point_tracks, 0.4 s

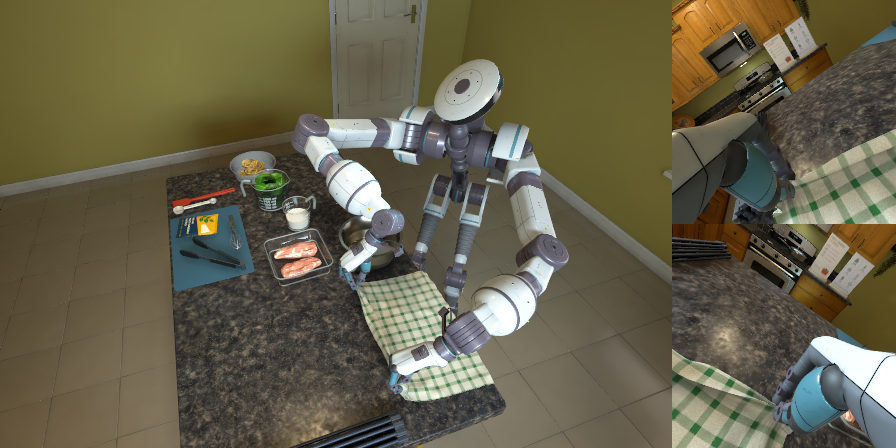R 64 198 1440, 3 75 66, -96 21 -19, 0, tips 22 47 153, 31 64 155, 4 58 153. L 167 430 1163, -20 78 59, 94 -2 34, 0, tips 22 -46 154, 30 -64 155, 4 -57 153. Camera 1156, -3 -76 -65
0: (353.8, 256.9, 1.360)
1: (356.7, 281.1, 1.441)
2: (351.1, 282.4, 1.438)
3: (0.022, 0.047, 0.153)
4: (0.031, 0.064, 0.155)
5: (0.004, 0.058, 0.153)
10: (409.7, 354.4, 1.092)
11: (399.6, 380.4, 1.166)
12: (393.1, 381.4, 1.160)
13: (0.022, -0.046, 0.154)
14: (0.030, -0.064, 0.155)
15: (0.004, -0.057, 0.153)

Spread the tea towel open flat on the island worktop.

0: (337.8, 265.9, 1.367)
1: (341.5, 289.7, 1.447)
2: (335.9, 291.1, 1.443)
3: (0.026, 0.085, 0.136)
4: (0.028, 0.037, 0.142)
5: (0.007, 0.048, 0.148)
10: (389.9, 365.1, 1.099)
11: (380.4, 390.5, 1.172)
12: (373.8, 391.5, 1.165)
13: (0.026, -0.086, 0.135)
14: (0.028, -0.036, 0.142)
15: (0.007, -0.049, 0.148)
